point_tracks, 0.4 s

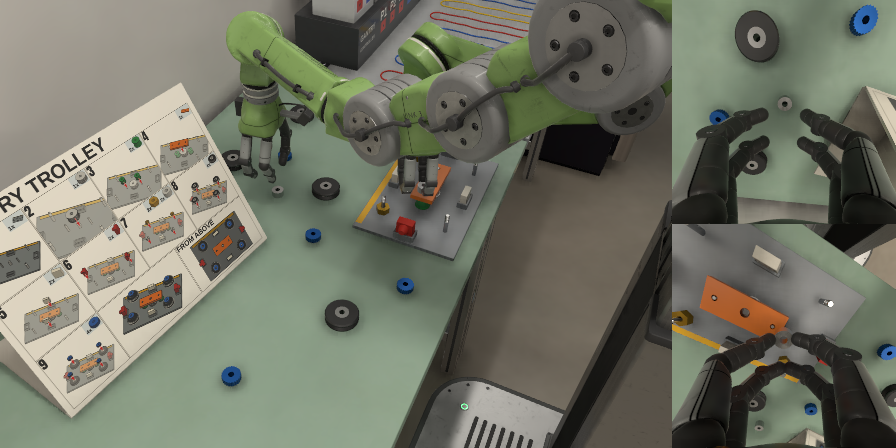R 138 -71 1100, 0 71 70, 6 70 -71, 16, tips 18 -16 146, 18 16 146, -18 6 143, -18 -6 143. L -125 -108 1149, 0 72 69, -32 66 -68, 34, tips 18 25 147, 18 -25 146, -18 -25 146, -18 24 146. Base. Camera 785, 0 -72 -69
0: (420.0, 127.0, 1.016)
1: (411.7, 176.2, 1.113)
2: (414.7, 189.5, 1.087)
3: (0.018, -0.016, 0.146)
4: (0.018, 0.016, 0.146)
5: (-0.018, 0.006, 0.143)
6: (-0.018, -0.006, 0.143)
10: (261.7, 109.4, 1.066)
11: (261.0, 173.5, 1.130)
12: (272.6, 156.1, 1.167)
13: (0.018, 0.025, 0.147)
14: (0.018, -0.025, 0.146)
15: (-0.018, -0.025, 0.146)
16: (-0.018, 0.024, 0.146)
base: (0.000, 0.000, 0.000)

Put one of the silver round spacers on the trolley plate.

0: (448.1, 148.8, 0.981)
1: (437.5, 201.0, 1.072)
2: (440.2, 209.2, 1.057)
3: (0.018, -0.005, 0.142)
4: (0.018, 0.001, 0.140)
5: (-0.018, 0.000, 0.140)
6: (-0.018, 0.001, 0.139)
10: (261.7, 110.0, 1.067)
11: (261.0, 173.9, 1.132)
12: (272.6, 156.5, 1.169)
